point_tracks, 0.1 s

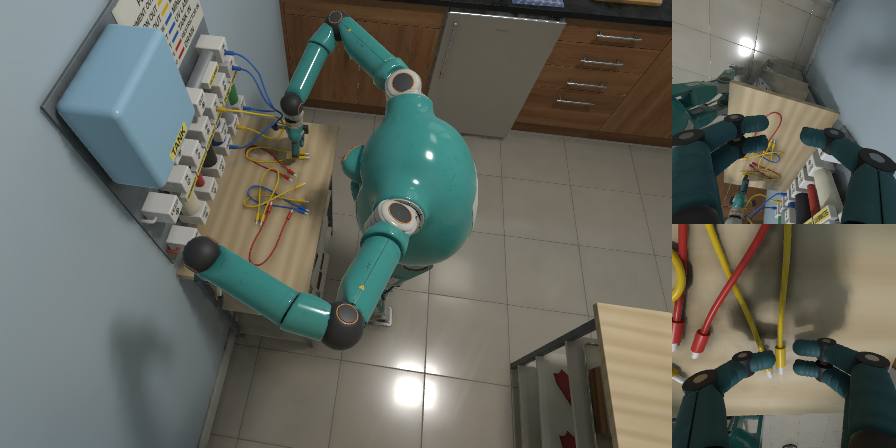R -140 -274 1563, 1 45 89, 9 -89 45, 16, tips 0 -17 130, 12 16 130, -12 16 130. L -264 136 1043, -2 33 95, -99 9 -5, 30, tips 0 25 129, 12 -23 130, -12 -23 131. Base. Camera 2109, 0 -48 -88
0: (294.0, 127.1, 1.456)
1: (296.4, 152.4, 1.555)
2: (297.7, 144.5, 1.571)
3: (0.000, -0.017, 0.130)
4: (0.012, 0.016, 0.130)
5: (-0.012, 0.016, 0.130)
10: (215.5, 267.1, 0.930)
11: (217.1, 279.2, 1.042)
12: (237.8, 277.2, 1.044)
13: (0.000, 0.025, 0.129)
14: (0.012, -0.023, 0.130)
15: (-0.012, -0.023, 0.131)
base: (0.000, 0.000, 0.000)

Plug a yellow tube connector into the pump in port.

0: (291.4, 127.0, 1.455)
1: (293.6, 152.3, 1.554)
2: (295.1, 144.4, 1.570)
3: (0.000, -0.018, 0.129)
5: (-0.012, 0.017, 0.130)
10: (215.7, 267.0, 0.929)
11: (217.2, 279.1, 1.041)
12: (238.1, 277.1, 1.044)
13: (0.000, 0.025, 0.130)
15: (-0.012, -0.024, 0.131)
